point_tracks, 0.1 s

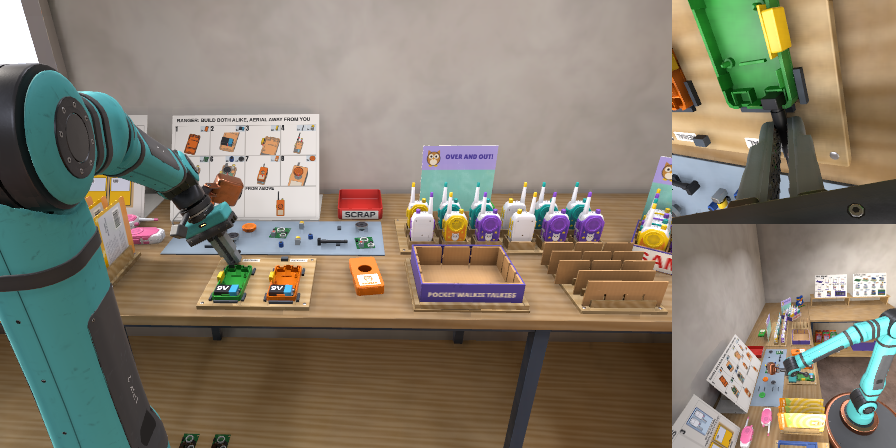R -233 77 998, 47 80 38, -88 41 24, 8. Base. Camera 523, -2 -90 -43
0: (201.2, 214.3, 0.953)
1: (237.3, 254.7, 0.994)
2: (227.1, 259.5, 1.001)
base: (0.000, 0.000, 0.000)

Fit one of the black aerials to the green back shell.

0: (201.5, 214.8, 0.953)
1: (240.3, 254.0, 0.993)
2: (224.6, 261.3, 1.003)
